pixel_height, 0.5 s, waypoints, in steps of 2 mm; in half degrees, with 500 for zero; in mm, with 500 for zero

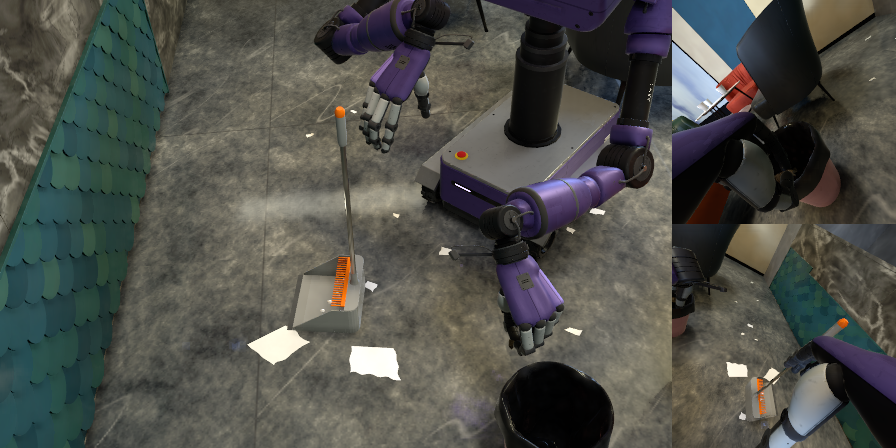R 102 1323 1760, 0 100 0, -68 0 -73, 168, tips 26 -18 216, 37 182 218, 7 183 219, -22 184 213, -49 181 180. L 361 1599 1157, 7 99 -12, -32 13 94, 0, tips 30 -60 195, 35 -83 195, 12 -79 110, -18 -75 98, -39 -73 89. Camera 1975, -5 69 72, 100 8 0

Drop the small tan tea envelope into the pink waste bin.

R404127326 L551386178492479499500t501488496i500509494m500500500r500500500l501501500
